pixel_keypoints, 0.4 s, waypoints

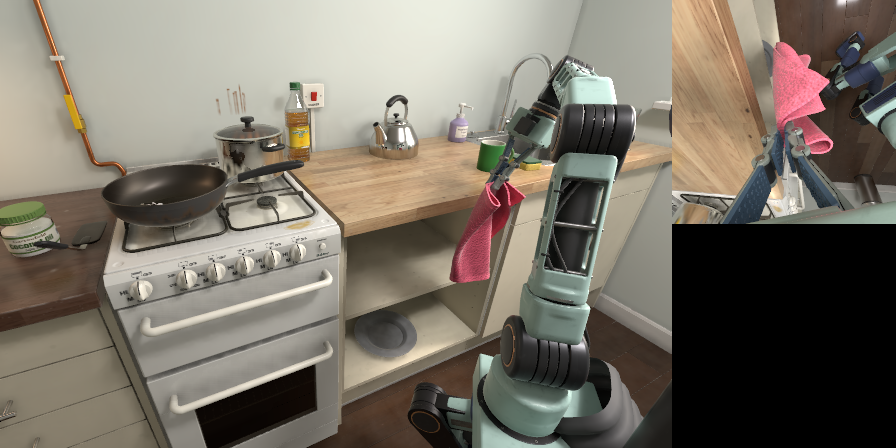R 422 -113 881, -40 81 44, 50 59 -63, 4. Camera 1287, 0 -88 -47

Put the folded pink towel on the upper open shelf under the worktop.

R679461584649508582654514589
